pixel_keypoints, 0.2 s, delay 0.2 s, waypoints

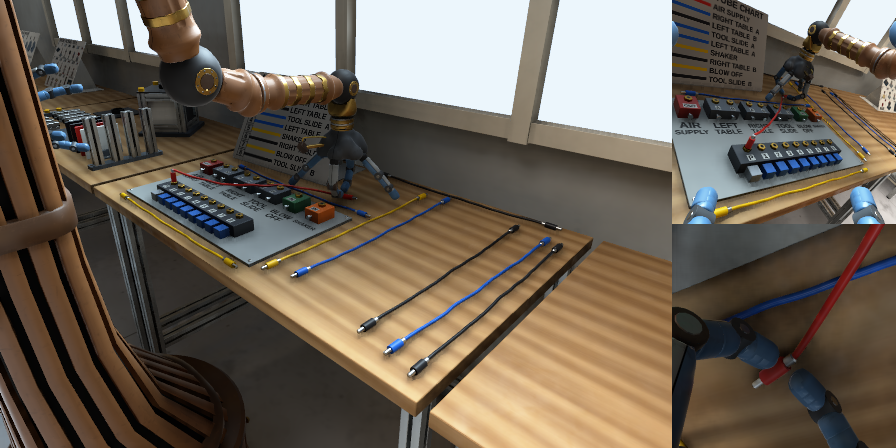R 16 -81 1278, 0 90 44, 35 -41 84, 18, tips 0 -19 163, 146 0 158, 0 19 163, -145 0 158. L -663 -279 1169, 98 -10 17, 4 -71 -70, 195, tips 0 110 179, 110 0 179, 0 -109 179, -109 0 179. Camera 505, 0 -90 -44

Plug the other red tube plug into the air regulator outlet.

R503391501501460498506450503t500500500i500500500m500500500r500500500 L180335500t500501500i500500501m500500500r499500500
